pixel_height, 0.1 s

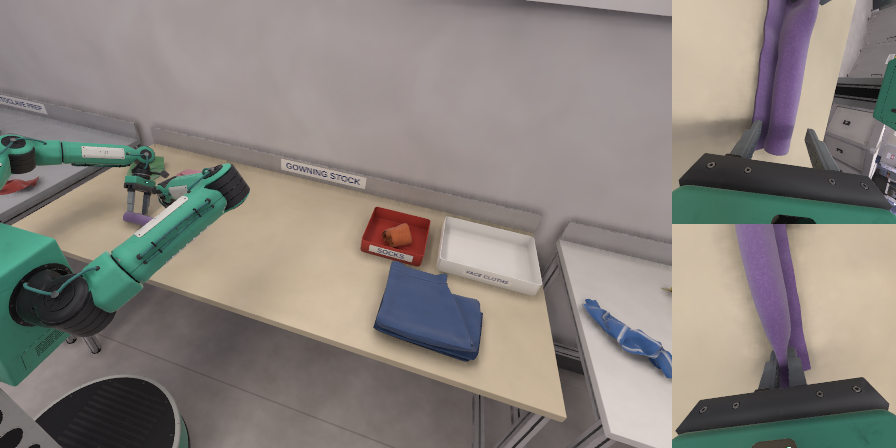R -527 875 1025, -16 97 19, 31 -14 94, 12. L -701 852 1096, -1 74 -67, -24 -66 -72, 64. Base. Camera 901, 4 62 78, 100 -7 0

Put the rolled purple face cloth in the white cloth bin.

R178227026485500504495 L137207054510500496500 B500500500
